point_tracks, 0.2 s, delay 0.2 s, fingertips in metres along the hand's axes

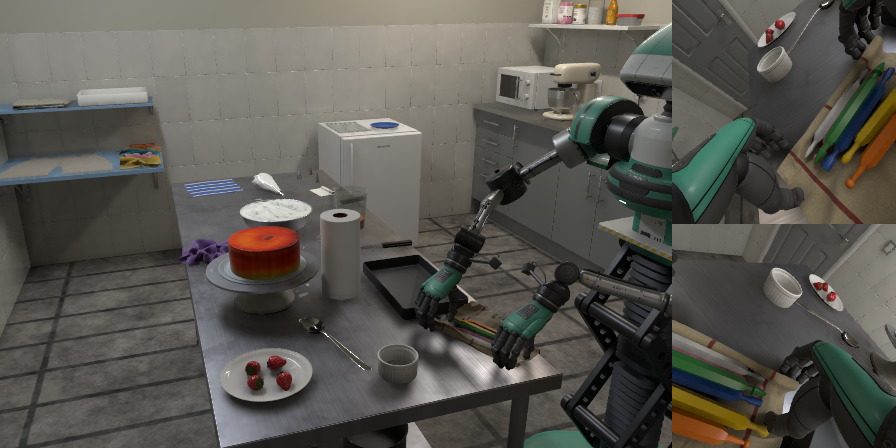R 263 247 1483, 0 95 32, -81 19 -56, 58, tips 15 10 124, 21 80 125, 4 84 124, -13 79 122, -28 82 110. L 400 300 1329, -1 94 33, 93 -11 35, 59, tips 15 -9 124, 21 -81 125, 4 -86 125, -13 -78 122, -28 -83 109. Base. Camera 1594, -1 -94 -34
0: (442.0, 277.3, 1.444)
1: (449.9, 316.7, 1.504)
2: (428.0, 325.3, 1.461)
3 thumb: (0.015, 0.010, 0.124)
4 index: (0.021, 0.080, 0.125)
5 middle: (0.004, 0.084, 0.124)
6 ring: (-0.013, 0.079, 0.122)
7 little: (-0.028, 0.082, 0.110)
10: (518.0, 308.2, 1.289)
11: (526.1, 352.5, 1.342)
12: (497.4, 359.1, 1.315)
13 thumb: (0.015, -0.009, 0.124)
14 index: (0.021, -0.081, 0.125)
15 middle: (0.004, -0.086, 0.125)
16 ring: (-0.013, -0.078, 0.122)
17 little: (-0.028, -0.083, 0.109)
base: (0.000, 0.000, 0.000)

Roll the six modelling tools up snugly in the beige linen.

0: (438.8, 278.6, 1.439)
1: (448.5, 317.5, 1.502)
2: (422.8, 327.5, 1.452)
3 thumb: (0.015, 0.000, 0.124)
4 index: (0.021, 0.084, 0.125)
5 middle: (0.004, 0.085, 0.125)
6 ring: (-0.013, 0.085, 0.122)
7 little: (-0.027, 0.087, 0.109)
10: (514.0, 309.3, 1.286)
11: (524.7, 353.2, 1.341)
12: (491.1, 360.8, 1.310)
13 thumb: (0.015, 0.001, 0.123)
14 index: (0.021, -0.084, 0.126)
15 middle: (0.004, -0.085, 0.125)
16 ring: (-0.013, -0.085, 0.122)
17 little: (-0.028, -0.086, 0.109)
